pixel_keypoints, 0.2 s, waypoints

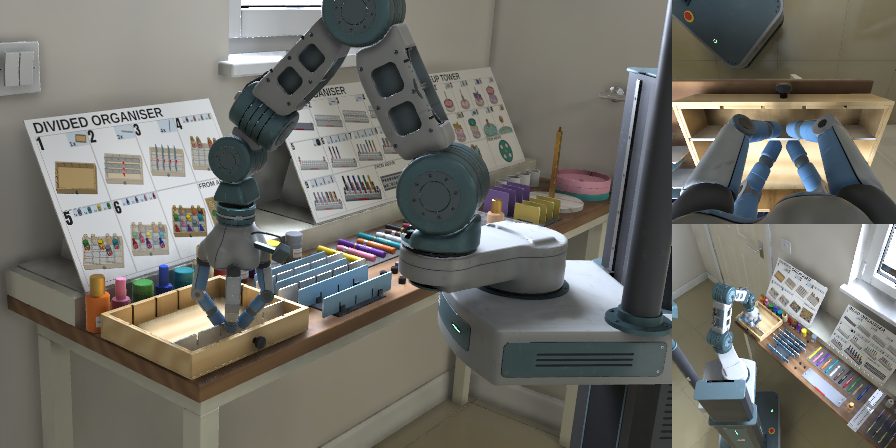R -164 148 1379, -7 95 29, -99 -4 -12, 16, tips 0 -17 157, 18 0 157, 0 18 157, -18 0 157. Base. Camera 589, 5 -96 -29

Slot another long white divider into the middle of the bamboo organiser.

R398526499409634499383633499t500501500i500500500m500500500r500500500 B500500500
